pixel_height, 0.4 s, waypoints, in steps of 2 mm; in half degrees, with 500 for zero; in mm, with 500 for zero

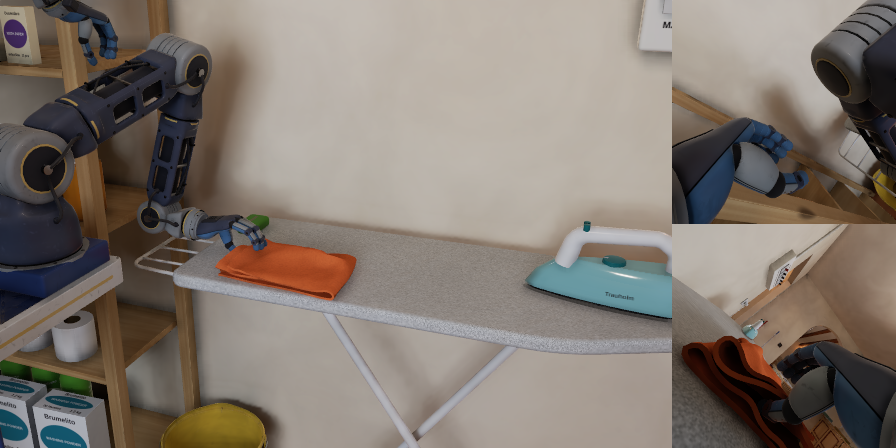R -171 549 1282, 67 70 -24, 66 -71 -25, 43, tips 13 12 104, 18 68 106, 3 68 106, -10 68 102. L -461 169 1367, 9 98 15, -50 17 -85, 30, tips 13 -18 104, 18 -60 105, 3 -61 105, -11 -61 103. Camera 1465, 0 36 93, 100 0 0

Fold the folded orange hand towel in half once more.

R246249458500500500501t500499499i500500500m500500500r500500500 L101055648500500500499t500500500i500500500m500500500r500500500
